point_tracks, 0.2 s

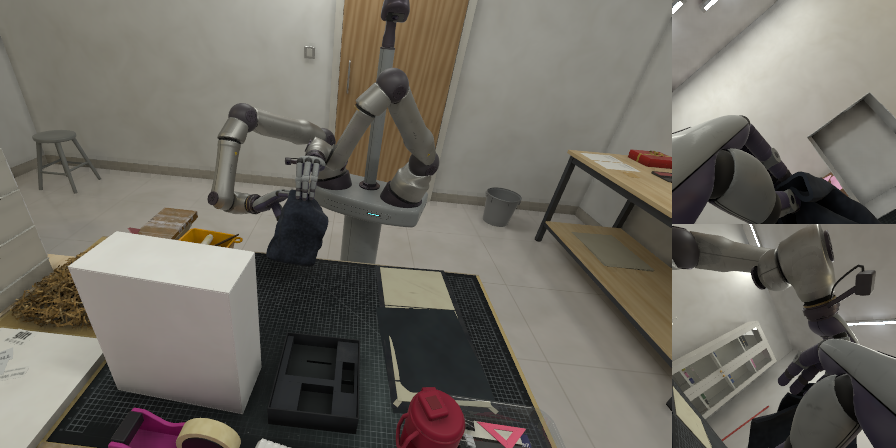R -116 -17 1053, 69 66 -29, 54 -74 -40, 75, tips 16 6 137, 27 97 138, 5 97 138, -16 97 133. L -93 -77 908, -10 93 -36, -2 36 93, 1, tips 16 -38 137, 23 -56 138, 5 -55 139, -12 -52 134. Camera 654, 7 -86 -50
0: (272.7, 193.0, 1.088)
1: (290.1, 228.9, 1.072)
2: (305.2, 205.9, 1.034)
3: (0.016, 0.006, 0.137)
4: (0.027, 0.097, 0.138)
5: (0.005, 0.097, 0.138)
6: (-0.016, 0.097, 0.133)
10: (305.9, 155.8, 0.952)
11: (300.4, 196.0, 0.918)
12: (299.8, 192.6, 0.899)
13: (0.016, -0.038, 0.137)
14: (0.023, -0.056, 0.138)
15: (0.005, -0.055, 0.139)
16: (-0.012, -0.052, 0.134)

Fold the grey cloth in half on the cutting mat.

0: (277.5, 195.1, 1.085)
1: (295.3, 230.9, 1.067)
2: (310.8, 207.4, 1.031)
4: (0.027, 0.096, 0.138)
10: (305.9, 155.7, 0.952)
11: (300.4, 195.9, 0.918)
12: (299.8, 192.6, 0.899)
13: (0.021, -0.078, 0.119)
14: (0.021, -0.031, 0.127)
15: (0.005, -0.043, 0.132)
